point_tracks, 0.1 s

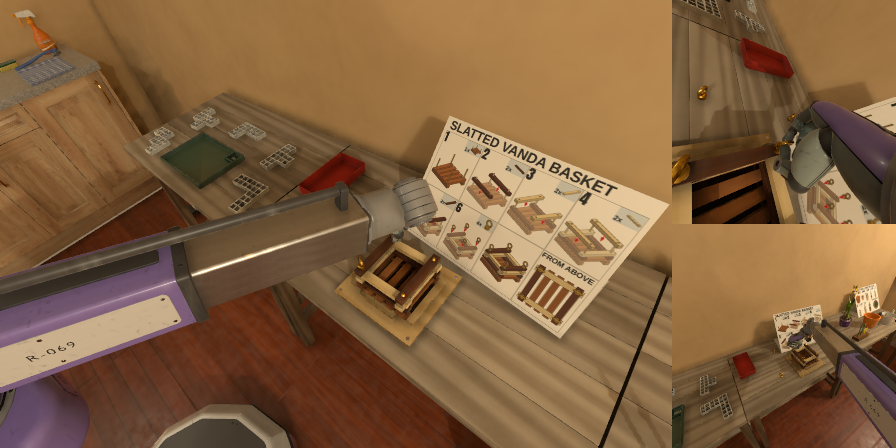R 132 21 783, 13 68 72, -4 -73 69, 0, tips 17 40 102, 19 55 102, 6 36 87, -9 31 78, -18 32 69. Base. Camera 1485, -14 -67 -73
0: (392.3, 193.6, 0.696)
1: (393.5, 235.7, 0.776)
2: (392.2, 229.1, 0.789)
3: (0.017, 0.040, 0.102)
4: (0.019, 0.055, 0.102)
5: (0.006, 0.036, 0.087)
6: (-0.009, 0.031, 0.078)
7: (-0.018, 0.032, 0.069)
base: (0.000, 0.000, 0.000)

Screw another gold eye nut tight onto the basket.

0: (391.8, 194.7, 0.694)
1: (390.9, 236.3, 0.776)
2: (394.2, 229.9, 0.788)
3: (0.018, 0.037, 0.105)
4: (0.019, 0.059, 0.105)
7: (-0.018, 0.032, 0.071)
